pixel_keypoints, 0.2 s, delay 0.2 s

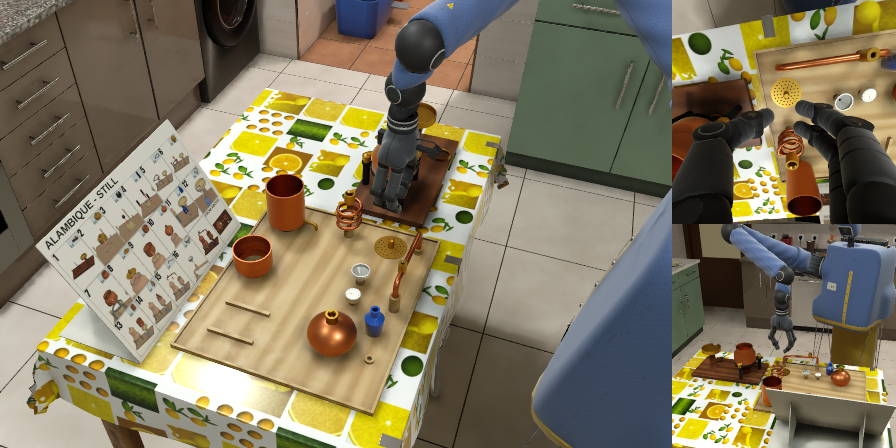R 128 -58 1392, 0 74 67, -54 57 -63, 26, tips 0 -24 176, 15 24 177, -15 24 178. Base. Camera 1046, 0 -74 -67

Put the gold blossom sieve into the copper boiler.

R560426531563481530551500528t500499501i500500501m500500501
